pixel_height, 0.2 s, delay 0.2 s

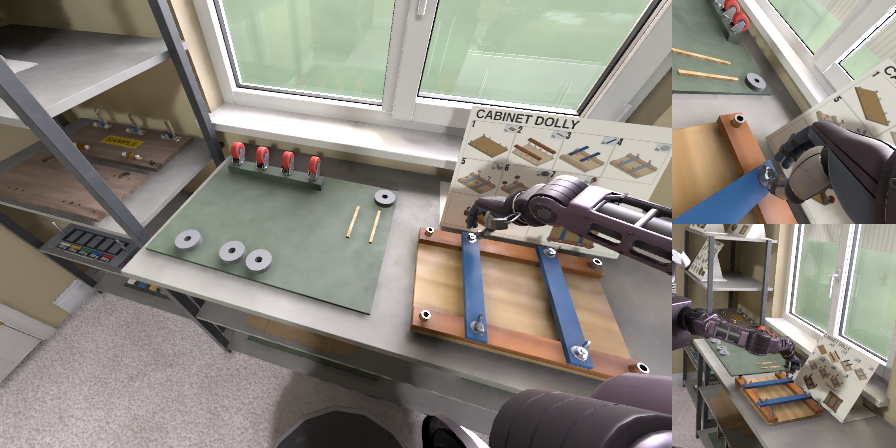R 321 475 397, 1 100 -1, -18 1 98, 19, tips 12 23 104, 20 55 106, 5 55 105, -8 34 55, -18 32 49. Base. Head -15 49. Camera 561, 0 75 66, 100 0 0

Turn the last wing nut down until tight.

R476228086500424500499t500500500i500500500m500500500r500500500l500500500 B500500500 E501500
